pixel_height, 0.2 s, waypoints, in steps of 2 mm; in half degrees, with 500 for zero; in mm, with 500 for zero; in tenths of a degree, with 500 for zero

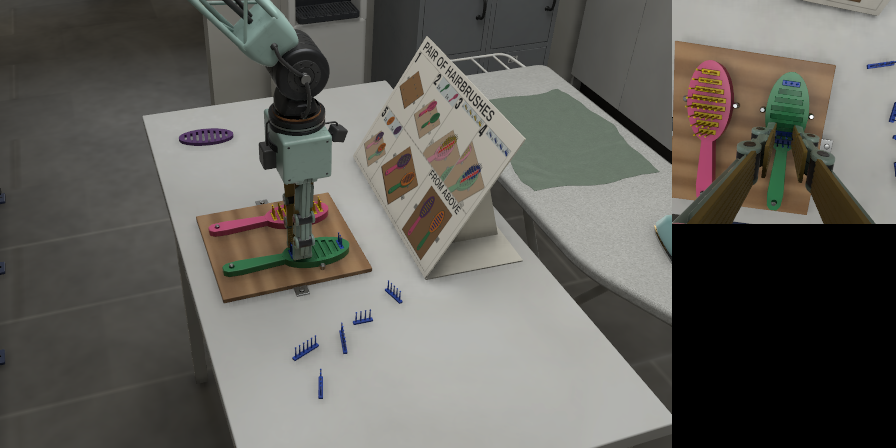R -55 848 1078, 0 100 0, 33 0 -94, 25. Base. Camera 1779, 1 60 80, 100 -1 0

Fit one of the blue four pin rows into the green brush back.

R298240465500500500516 B500500500
